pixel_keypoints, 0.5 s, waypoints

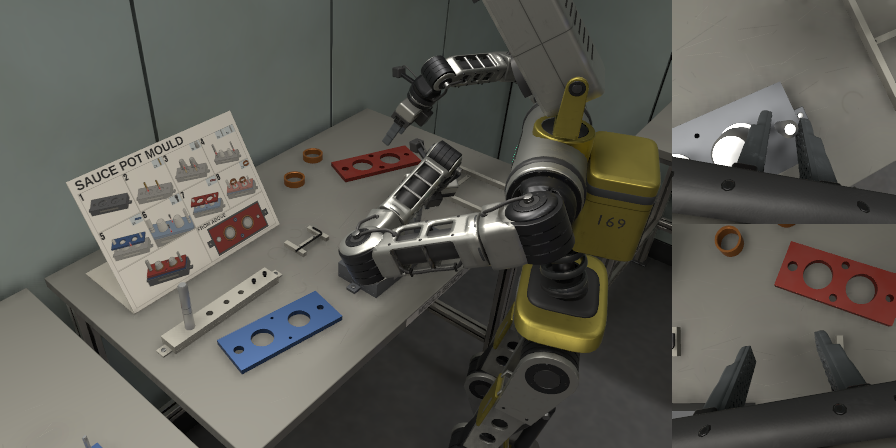R 146 -224 1571, -40 55 73, 54 -50 68, 60. L 194 -46 1460, -11 40 91, 98 -12 16, 25. Base. Camera 944, 1 -80 -60

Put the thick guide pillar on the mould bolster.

R581315500 L590400463584437467566443464 B500500500
